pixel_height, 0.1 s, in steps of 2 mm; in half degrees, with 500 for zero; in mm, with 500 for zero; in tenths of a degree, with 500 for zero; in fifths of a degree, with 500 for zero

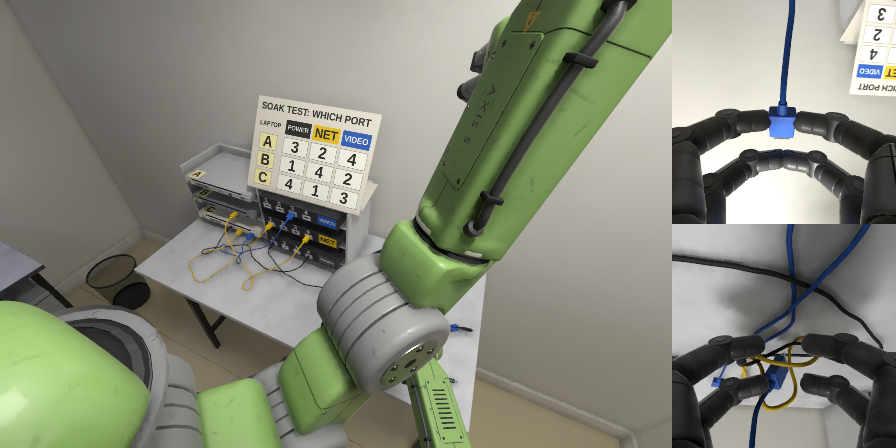R 187 804 406, 8 86 50, -99 0 16, 26, tips 18 -21 131, 18 21 130, -18 21 131, -18 -21 130. L 221 125 390, 28 62 74, -94 0 35, 15, tips 18 14 130, 18 -17 130, -18 -5 132, -18 5 131. Base. Head 25 41. Camera 1653, 0 66 75, 100 0 0

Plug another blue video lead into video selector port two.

R401338425500500500499t500501500i500501500m500500500r500500500 L507095764500500500485t500495497i505509496m500512493r500489494 B500500500 E499500
